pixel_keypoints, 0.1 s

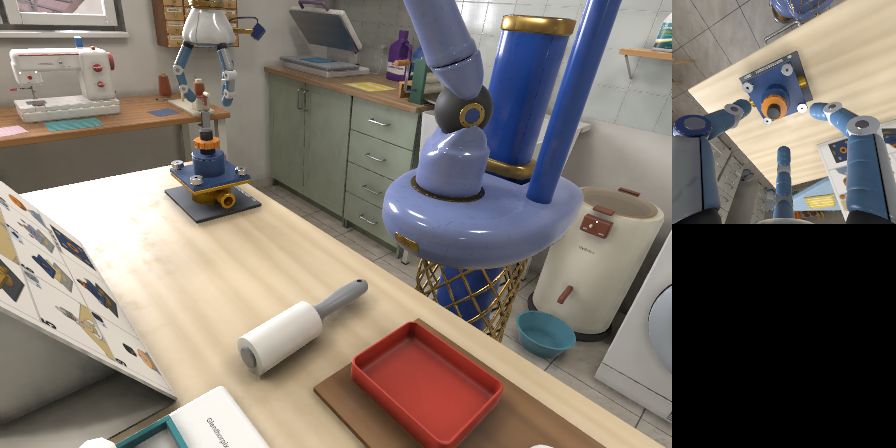R -239 -254 794, -6 87 48, -23 46 -86, 72, tips 0 -50 147, 36 21 147, -36 21 147. Base. Camera 410, 6 -88 -48

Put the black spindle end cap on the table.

R370213510388307501362318518t500511500i497498500m503498500 B500500500
